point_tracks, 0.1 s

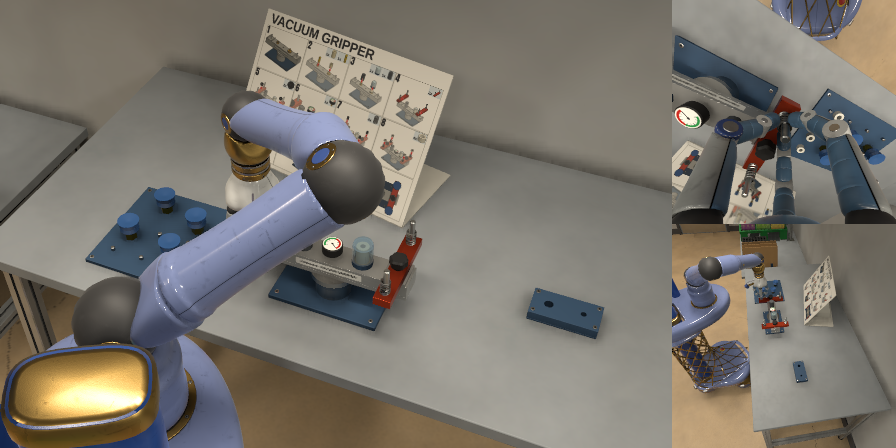R -131 26 1446, 0 73 68, -91 -28 30, 12, tips 0 -14 146, 12 7 146, -13 7 146. Base. Camera 1145, 1 -73 -68
0: (251.4, 183.4, 1.364)
1: (264.5, 241.4, 1.442)
2: (247.2, 235.8, 1.451)
3: (0.000, -0.014, 0.146)
4: (0.012, 0.007, 0.146)
5: (-0.013, 0.007, 0.146)
base: (0.000, 0.000, 0.000)

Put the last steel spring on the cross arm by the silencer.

0: (251.2, 184.5, 1.366)
1: (261.0, 241.3, 1.445)
2: (250.3, 237.8, 1.451)
3: (0.000, -0.008, 0.143)
4: (0.001, 0.001, 0.140)
5: (-0.003, 0.003, 0.141)
